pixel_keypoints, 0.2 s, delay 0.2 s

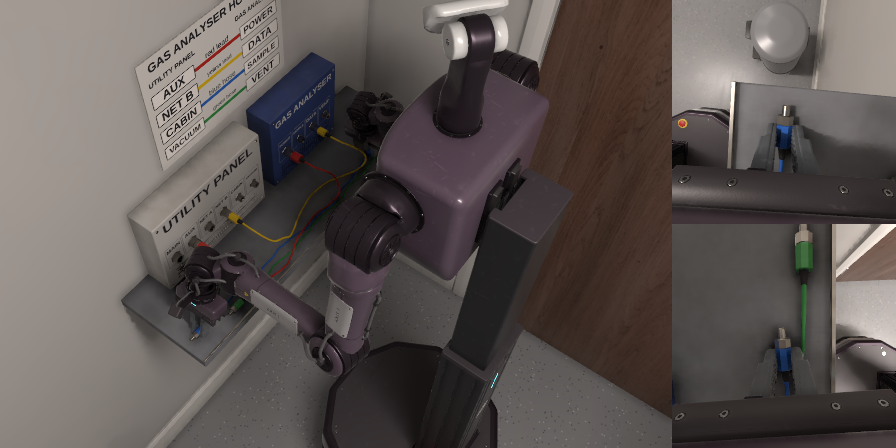R 92 -198 2001, 12 40 91, 83 46 -31, 15. L -308 237 1689, -15 72 68, -81 -49 34, 15. Base. Camera 1531, 1 -58 -81

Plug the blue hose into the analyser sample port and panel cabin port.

R529355502525384503541396500 L366603500361651499368657502 B500500500
